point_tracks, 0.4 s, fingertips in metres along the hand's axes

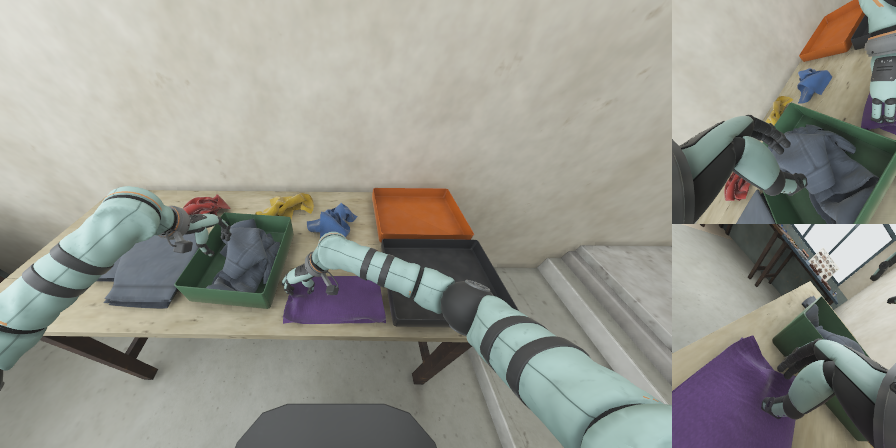R -103 193 645, 0 71 70, -100 -2 2, 38, tips 12 14 104, 18 65 106, 3 65 106. L -290 50 552, 0 72 70, -34 66 -67, 40, tips 13 -13 104, 18 -65 105, 4 -66 105. Base. Head 0 40. Camera 1428, 0 -71 -70
0: (294.2, 266.0, 0.561)
1: (309.5, 290.3, 0.644)
2: (289.3, 289.7, 0.646)
3 thumb: (0.012, 0.014, 0.104)
4 index: (0.018, 0.065, 0.106)
5 middle: (0.003, 0.065, 0.106)
10: (196.3, 205.8, 0.469)
11: (208.7, 252.3, 0.532)
12: (225.4, 234.9, 0.572)
13 thumb: (0.013, -0.013, 0.104)
14 index: (0.018, -0.065, 0.105)
15 middle: (0.004, -0.066, 0.105)
base: (0.000, 0.000, 0.000)
head: (0.000, 0.699)

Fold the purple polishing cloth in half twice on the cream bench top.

0: (294.4, 270.2, 0.577)
1: (309.7, 293.5, 0.661)
2: (289.9, 292.9, 0.662)
3 thumb: (0.013, 0.014, 0.104)
10: (196.4, 205.8, 0.469)
11: (208.7, 252.4, 0.532)
12: (225.5, 234.8, 0.573)
13 thumb: (0.013, -0.014, 0.105)
